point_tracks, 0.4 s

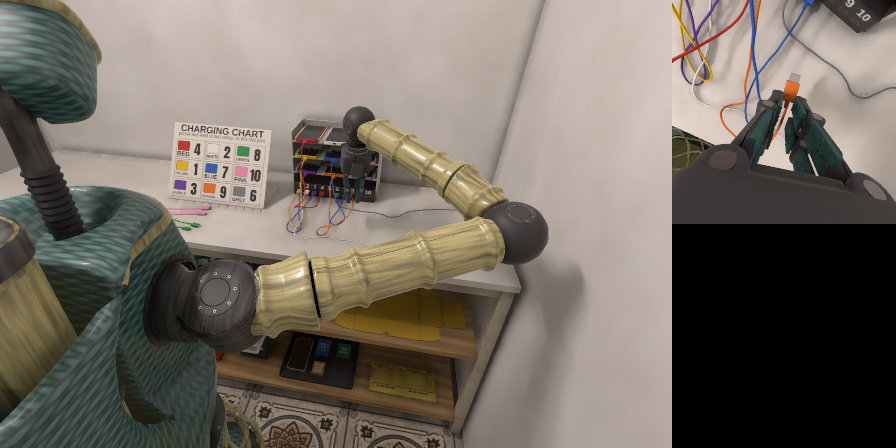R 50 -92 1094, -5 75 65, 100 -1 9, 15. Base. Camera 1392, 3 -84 -54
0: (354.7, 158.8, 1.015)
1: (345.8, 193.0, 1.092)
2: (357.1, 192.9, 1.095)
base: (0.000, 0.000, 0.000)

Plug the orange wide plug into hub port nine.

0: (359.4, 164.7, 1.099)
1: (353.7, 195.4, 1.180)
2: (361.3, 195.9, 1.178)
